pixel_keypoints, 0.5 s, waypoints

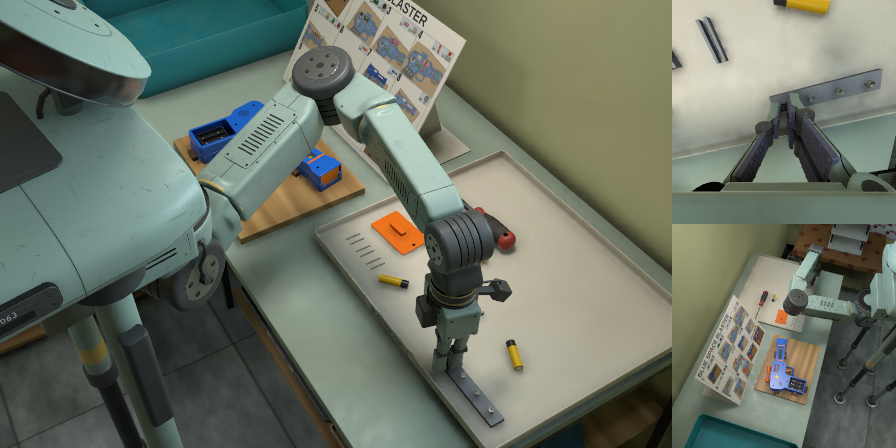R 163 195 1173, 3 70 71, 26 68 -69, 8. Base. Camera 1004, -3 -71 -71

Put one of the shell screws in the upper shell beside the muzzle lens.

R615575466606648466612665471
